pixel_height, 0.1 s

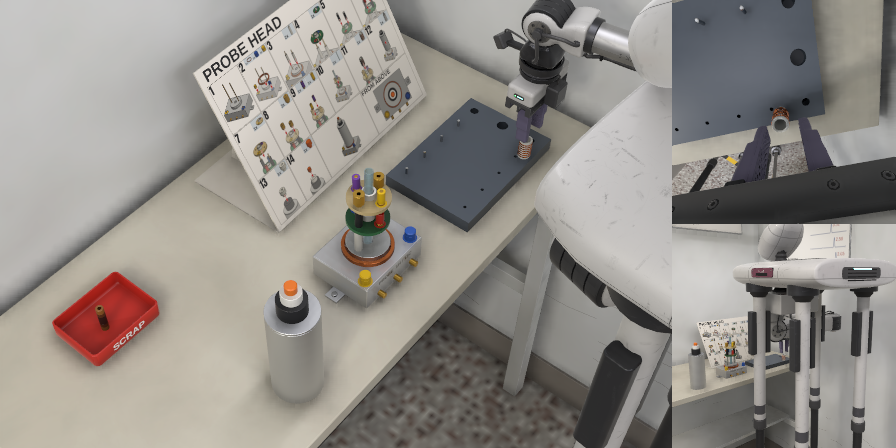R 308 1171 1225, 0 100 0, 64 -1 77, 34. Base. Camera 1258, -1 76 65, 100 1 0

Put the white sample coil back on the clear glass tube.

R527131078500500500500
